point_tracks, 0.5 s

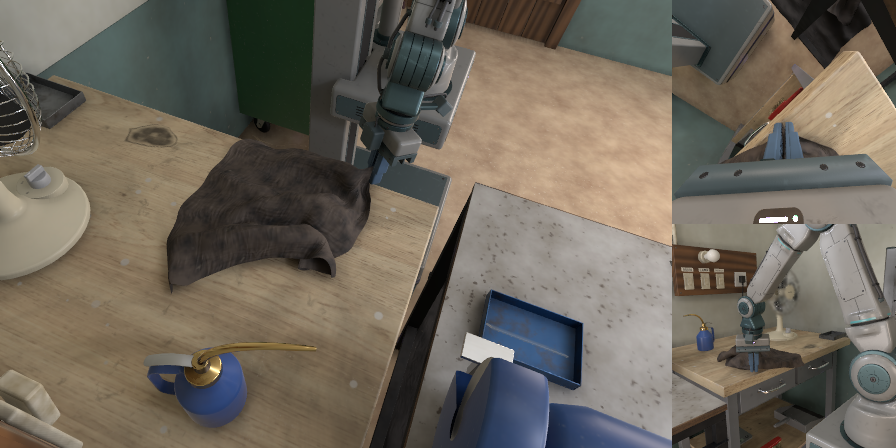R 69 -90 787, -20 65 73, 45 73 -52, 4. Camera 590, 8 -60 -79
0: (392.7, 119.8, 0.698)
1: (369.6, 169.5, 0.793)
2: (376.1, 178.4, 0.780)

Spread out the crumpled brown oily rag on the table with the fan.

0: (393.5, 120.5, 0.700)
1: (371.0, 170.8, 0.793)
2: (376.4, 178.1, 0.783)
